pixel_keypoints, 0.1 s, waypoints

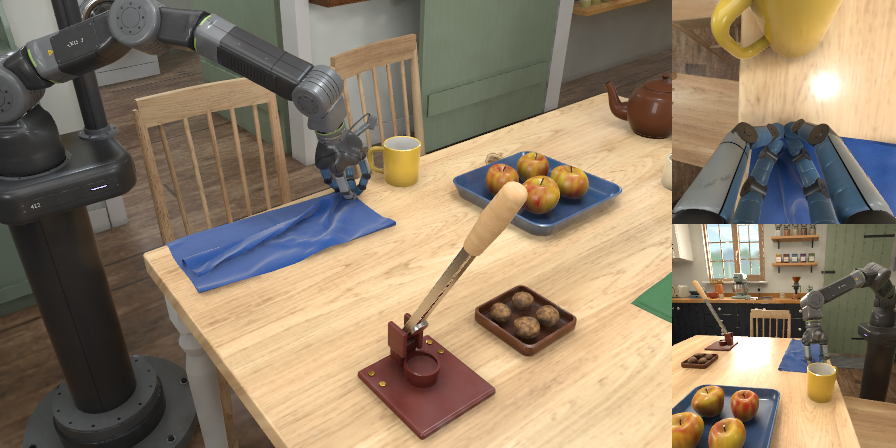R 32 -72 1254, 25 66 71, -8 75 -66, 5, tips 0 -10 147, 11 0 147, 1 11 148, -10 0 149. Camera 603, -4 -86 -51

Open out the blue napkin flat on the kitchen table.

R501384500514439502514456499t500496500i503500499m499504498r496501496
